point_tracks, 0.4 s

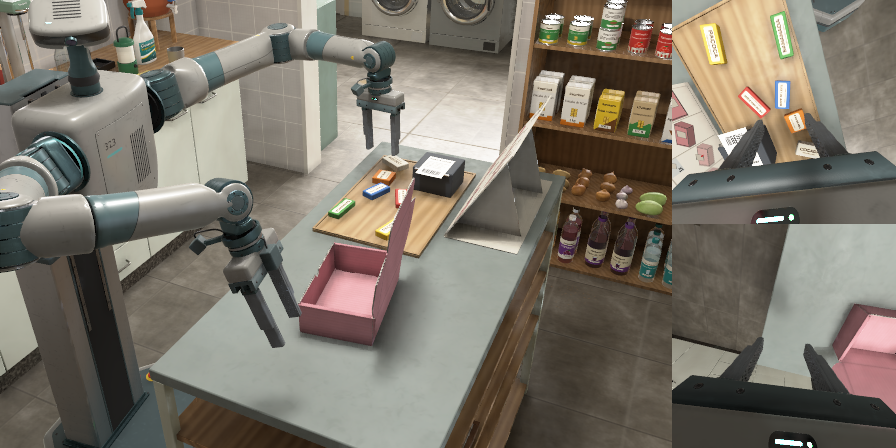R -91 181 1255, 35 85 40, 29 -50 81, 75. L 130 -214 1967, 7 86 51, -78 -26 56, 75. Base. Camera 992, -1 -85 -52
0: (257.9, 268.9, 1.207)
1: (274.4, 341.1, 1.217)
2: (293.1, 308.2, 1.294)
10: (379.6, 106.0, 1.906)
11: (367.5, 143.0, 1.994)
12: (395.5, 149.9, 1.940)
base: (0.000, 0.000, 0.000)

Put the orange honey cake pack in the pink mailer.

0: (257.8, 268.7, 1.207)
1: (274.3, 341.0, 1.216)
2: (293.0, 308.0, 1.294)
10: (382.9, 111.9, 1.958)
11: (367.0, 147.7, 2.040)
12: (397.1, 154.1, 2.001)
